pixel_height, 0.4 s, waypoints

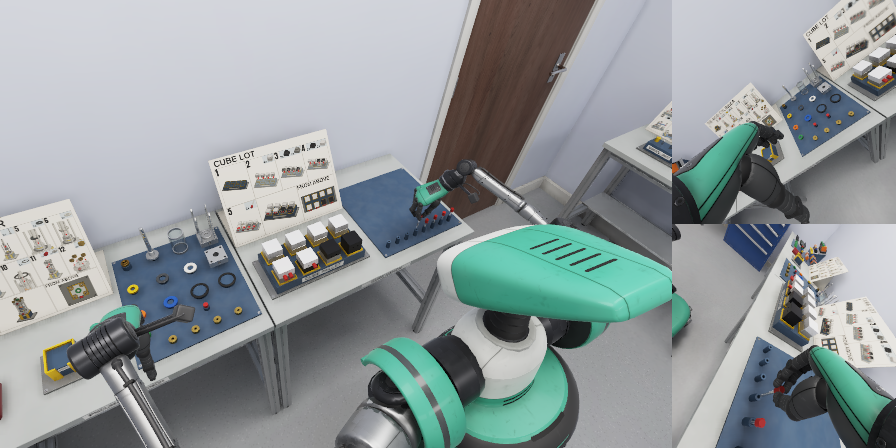R 345 912 926, -4 99 12, -96 0 -29, 3, tips 15 36 124, 24 54 125, 6 54 125, -10 40 59, -21 40 53. L -310 684 324, 0 100 -1, 51 -1 -86, 96, tips 15 12 123, 21 -106 124, 4 -106 125, -13 -107 122, -28 -104 102. Base. Camera 1017, 4 72 69, 100 -6 0

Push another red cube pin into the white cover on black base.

R413220119522486497497t501510497i499495498m499496498r499502497l500501498 L143345332501499500500 B500500500
